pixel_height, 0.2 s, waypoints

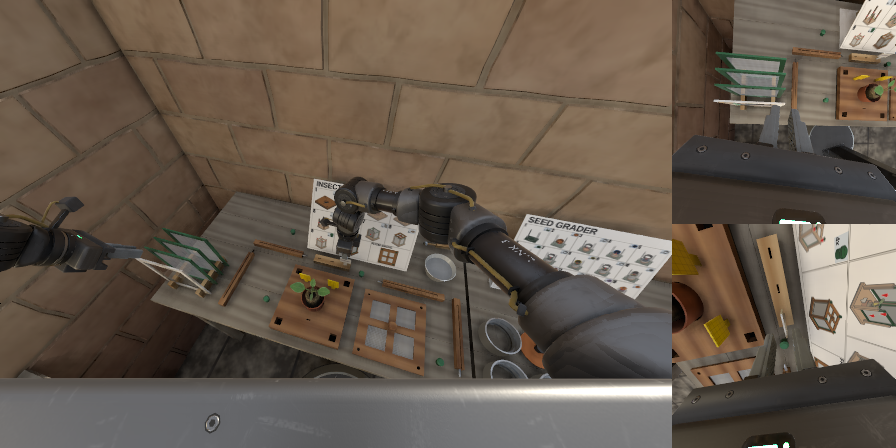R 37 707 421, 0 100 2, 26 -2 97, 24. L -495 471 282, 21 87 45, 90 0 -43, 14. Base. Head 0 52. Camera 828, 0 79 62, 100 0 0

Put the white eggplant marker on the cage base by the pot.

R345255094 L131251358 B500500500
